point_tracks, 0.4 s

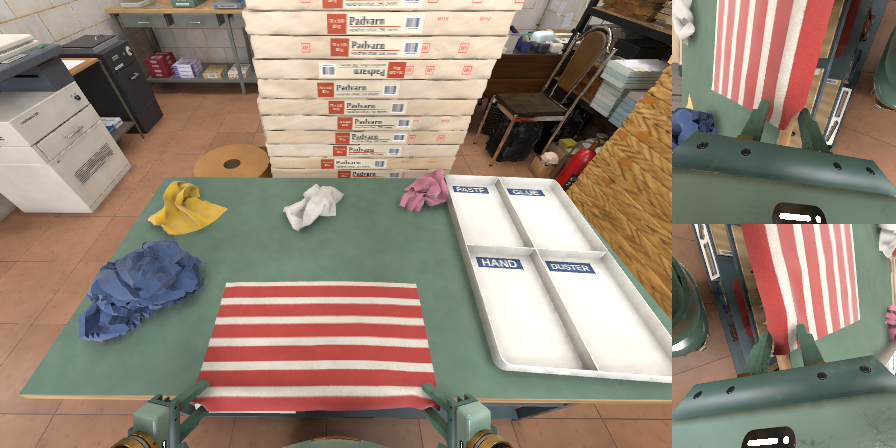R 185 349 540, -34 -1 94, 0 -100 -1, 36. L -267 347 542, 27 -4 96, 0 100 5, 42. Base. Head 0 48. Camera 1458, 0 -67 -74
0: (479.5, 448.0, 0.427)
1: (428.6, 414.1, 0.540)
2: (428.7, 386.1, 0.539)
10: (143.2, 448.8, 0.427)
11: (200.6, 413.2, 0.543)
12: (200.1, 382.8, 0.541)
base: (0.000, 0.000, 0.000)
head: (0.001, 0.836)

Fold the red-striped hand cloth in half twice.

0: (481.8, 449.4, 0.419)
1: (429.6, 411.1, 0.533)
2: (429.7, 389.9, 0.532)
10: (140.0, 449.3, 0.420)
11: (198.8, 408.2, 0.536)
12: (198.4, 387.4, 0.534)
head: (0.000, 0.836)
